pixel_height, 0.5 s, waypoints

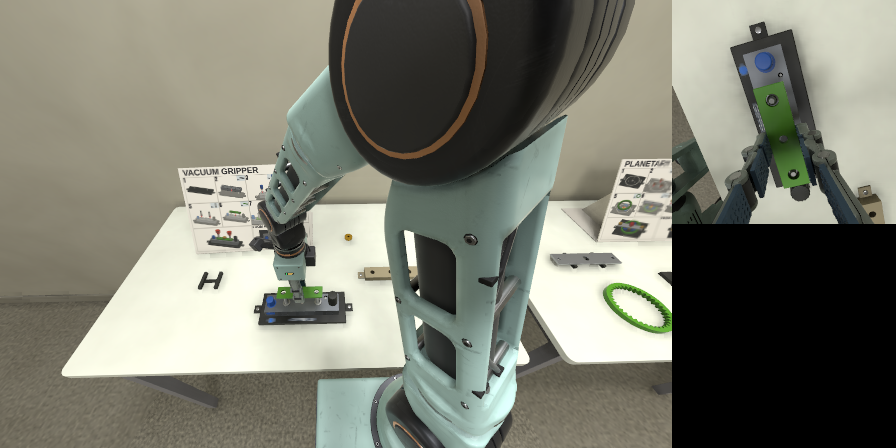R -96 562 309, 0 100 0, -2 0 100, 31. Base. Camera 675, 0 71 70, 100 0 0

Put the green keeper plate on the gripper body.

R299290109500500500469
